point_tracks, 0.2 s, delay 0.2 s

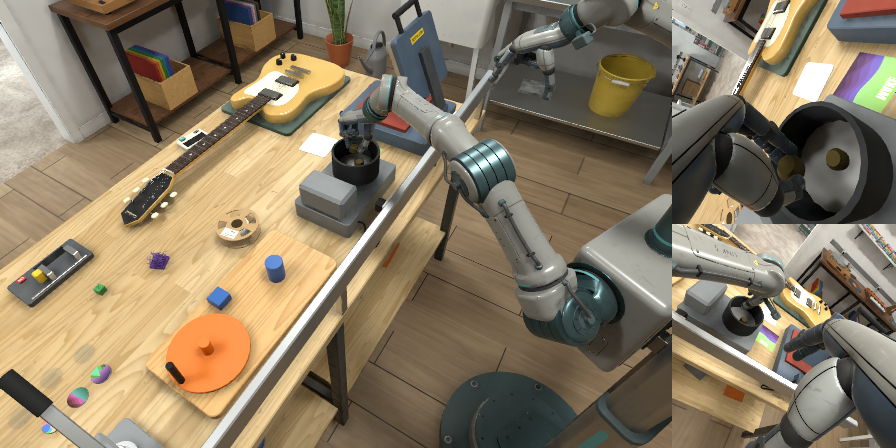R 378 -287 899, 4 66 75, -77 -45 44, 93, tips 15 -10 122, 24 103 119, 6 105 123, -8 32 79, -18 32 70. L 53 -213 1186, -11 77 63, 63 54 -55, 20, tips 15 -28 122, 23 -62 123, 6 -64 123, -8 -29 64, -17 -31 57. Camera 1782, -4 -66 -75
0: (536.2, 25.4, 0.808)
1: (545.4, 92.5, 0.874)
2: (492.7, 75.2, 0.923)
3: (0.015, -0.010, 0.122)
4: (0.024, 0.103, 0.119)
5: (0.006, 0.105, 0.123)
6: (-0.008, 0.032, 0.079)
7: (-0.018, 0.032, 0.070)
10: (360.9, 103.0, 1.111)
11: (359.2, 147.9, 1.175)
12: (349.5, 141.3, 1.197)
13: (0.015, -0.028, 0.122)
14: (0.023, -0.062, 0.123)
15: (0.006, -0.064, 0.123)
16: (-0.008, -0.029, 0.064)
17: (-0.017, -0.031, 0.057)

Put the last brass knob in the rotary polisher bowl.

0: (536.4, 25.4, 0.808)
1: (545.6, 92.5, 0.873)
2: (492.9, 75.2, 0.923)
5: (0.005, 0.105, 0.123)
6: (-0.009, 0.031, 0.079)
7: (-0.018, 0.033, 0.070)
10: (363.6, 117.1, 1.146)
11: (355.8, 160.0, 1.204)
12: (349.9, 155.8, 1.219)
13: (0.015, -0.040, 0.119)
14: (0.022, -0.056, 0.122)
15: (0.006, -0.057, 0.120)
16: (-0.008, -0.029, 0.063)
17: (-0.017, -0.031, 0.058)
